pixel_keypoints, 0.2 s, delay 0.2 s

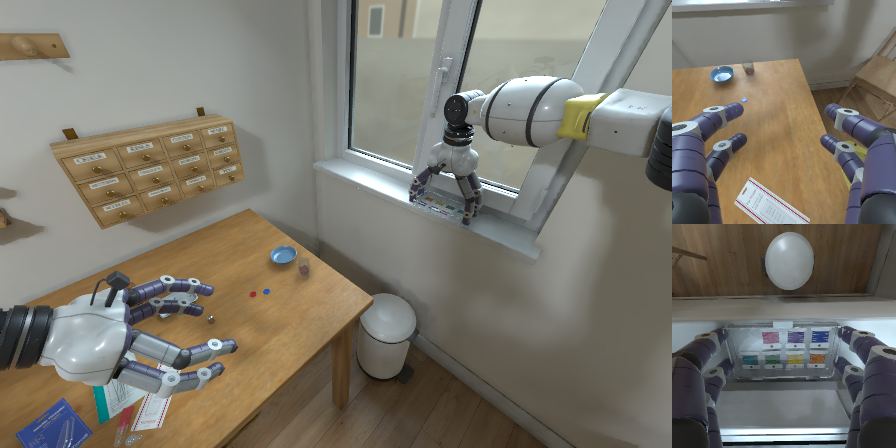R 391 -75 974, 6 77 63, -71 -42 57, 184, tips 30 -106 236, 29 103 236, -29 104 236, -29 -105 235. L -270 216 555, 65 23 73, 58 48 -66, 136, tips 29 81 235, 29 -80 235, -29 -80 235, -29 81 235. Camera 645, 0 -81 -59

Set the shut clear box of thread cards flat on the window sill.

R611425502623479521588458484t500523504i500460505m500460505r500544505 L304657500383698496363612504t500500500i500500500m500500500r500500500
